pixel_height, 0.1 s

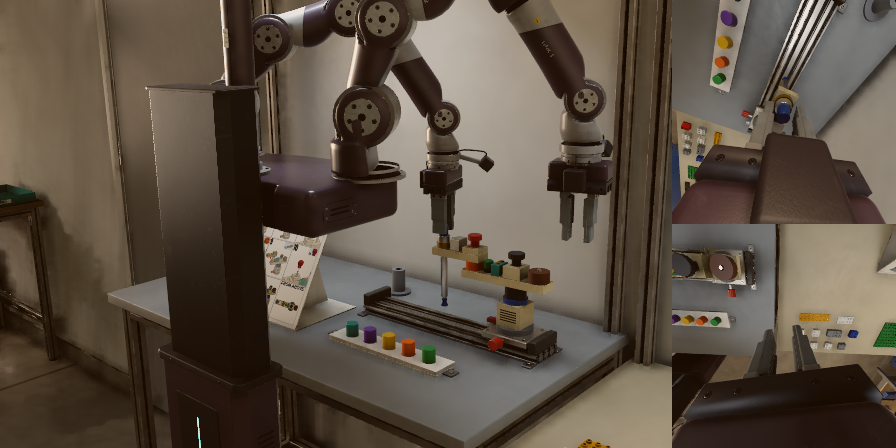R 394 341 1245, 0 100 0, 86 0 -52, 25. L 207 395 1534, 0 100 -1, 49 1 87, 29. Base. Camera 623, -1 24 97, 100 3 0

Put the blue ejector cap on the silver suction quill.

R566229280500481500517 L441224228500500500501 B500500500
